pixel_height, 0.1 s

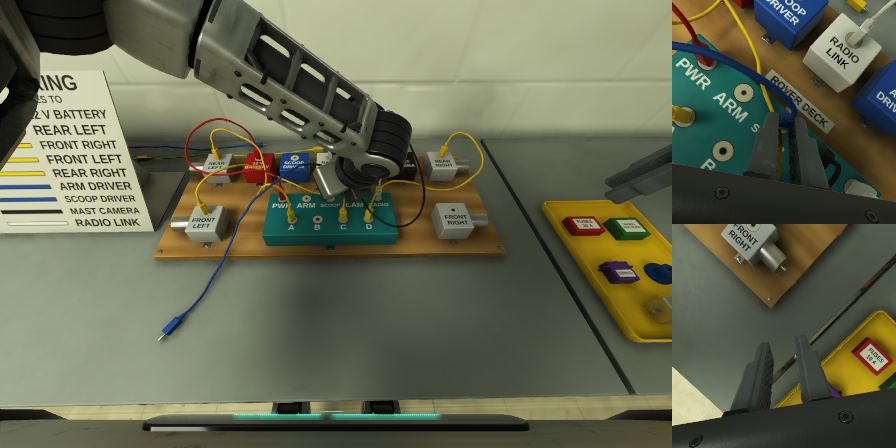R 395 248 249, -26 95 16, 54 0 84, 21. L -7 353 353, -29 82 49, 86 0 51, 11. Base. Head 0 53. Camera 450, 0 80 60, 100 0 0

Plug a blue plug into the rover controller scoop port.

R620186201 L331189090500500500489 B500500500 E500500
